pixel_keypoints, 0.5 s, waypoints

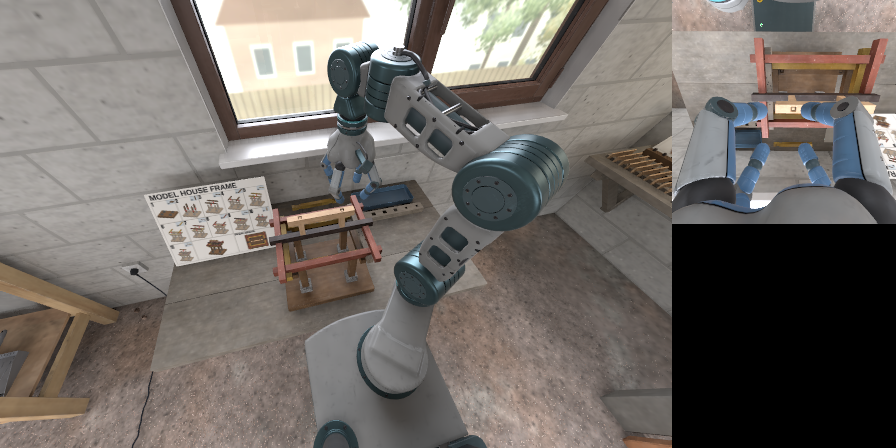R 33 -95 577, 1 62 79, -86 -40 32, 66, tips 0 -43 157, 43 0 157, 0 43 157, -43 0 157. Base. Head -14 52. Camera 825, 0 -62 -78

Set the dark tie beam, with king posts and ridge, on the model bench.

R480409490499478490468457494t500500500i501500500m500501500r499500500 B500500500 E500500
